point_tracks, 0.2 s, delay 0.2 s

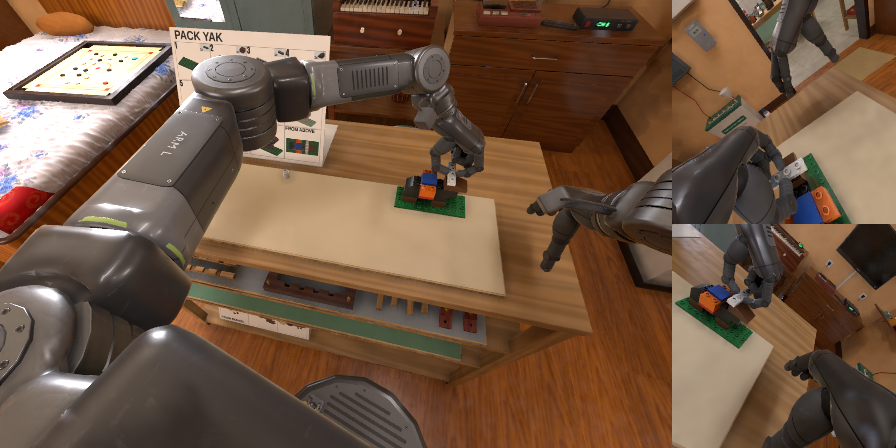R 357 19 493, 4 59 81, 24 -79 56, 96, tips 15 -12 123, 21 106 124, 4 106 125, -13 107 122, -28 104 102. L 243 -102 597, 2 63 78, -97 -18 17, 4, tips 18 -33 106, 18 -59 108, 7 -45 63, -10 -43 56, -22 -41 51. Base. Head 28 50. Camera 533, -4 -59 -81
0: (587.4, 186.3, 0.396)
1: (546.4, 263.0, 0.460)
2: (535.0, 208.7, 0.525)
3: (0.015, -0.012, 0.123)
4: (0.021, 0.106, 0.124)
5: (0.004, 0.106, 0.125)
6: (-0.013, 0.107, 0.122)
7: (-0.028, 0.104, 0.102)
10: (470.0, 123.1, 0.504)
11: (444.2, 173.8, 0.599)
12: (456.0, 175.5, 0.595)
13: (0.018, -0.033, 0.106)
14: (0.018, -0.059, 0.108)
15: (0.007, -0.045, 0.063)
16: (-0.010, -0.043, 0.056)
17: (-0.022, -0.041, 0.051)
base: (0.000, 0.000, 0.000)
head: (0.487, 0.871)

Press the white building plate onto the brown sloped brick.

0: (587.2, 186.2, 0.396)
1: (546.3, 263.0, 0.460)
2: (534.9, 208.6, 0.525)
10: (469.0, 125.9, 0.510)
11: (444.4, 176.6, 0.603)
12: (454.1, 178.0, 0.600)
13: (0.018, -0.040, 0.103)
14: (0.019, -0.052, 0.104)
16: (-0.011, -0.042, 0.056)
17: (-0.021, -0.041, 0.050)
